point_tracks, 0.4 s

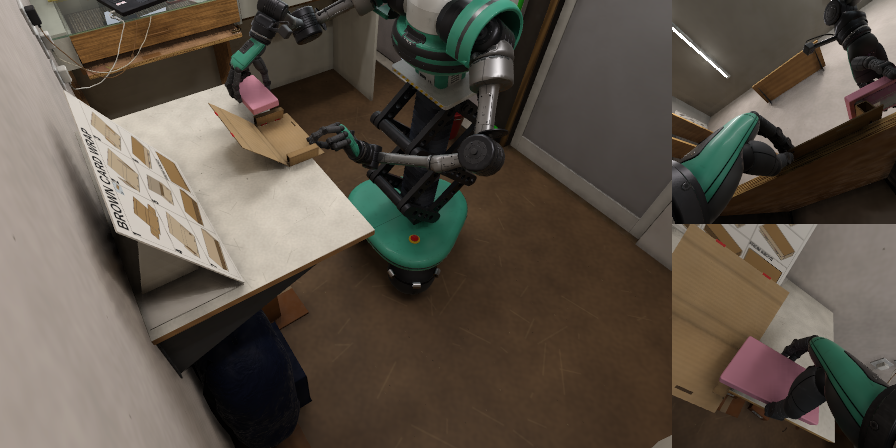R -232 -364 1203, 6 71 70, -85 40 -34, 72, tips 15 2 125, 24 89 126, 6 89 125, -10 42 57, -22 41 51. L -61 -216 1155, -88 31 -35, -9 62 78, 0, tips 16 -42 124, 24 -52 126, 9 -53 124, -10 -43 56, -22 -42 50. Base. Camera 1694, -1 -64 -77
0: (242.3, 48.4, 1.118)
1: (266.4, 86.4, 1.218)
2: (235.9, 96.4, 1.187)
3: (0.015, 0.002, 0.125)
4: (0.024, 0.089, 0.126)
5: (0.006, 0.089, 0.125)
6: (-0.010, 0.042, 0.057)
7: (-0.022, 0.041, 0.051)
10: (351.3, 131.2, 1.197)
11: (311.8, 144.7, 1.163)
12: (312.2, 138.9, 1.147)
13: (0.016, -0.042, 0.124)
14: (0.024, -0.052, 0.126)
15: (0.009, -0.053, 0.124)
16: (-0.010, -0.043, 0.056)
17: (-0.022, -0.042, 0.050)
base: (0.000, 0.000, 0.000)

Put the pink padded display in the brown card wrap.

0: (256.2, 58.8, 1.083)
1: (277.4, 98.0, 1.180)
2: (251.0, 106.8, 1.155)
3: (0.017, 0.034, 0.123)
4: (0.023, 0.072, 0.125)
5: (0.006, 0.076, 0.124)
7: (-0.022, 0.042, 0.050)
10: (351.3, 131.5, 1.197)
11: (311.8, 145.0, 1.163)
12: (312.2, 139.3, 1.147)
13: (0.018, -0.071, 0.110)
14: (0.019, -0.035, 0.117)
15: (0.005, -0.040, 0.117)
17: (-0.021, -0.041, 0.051)
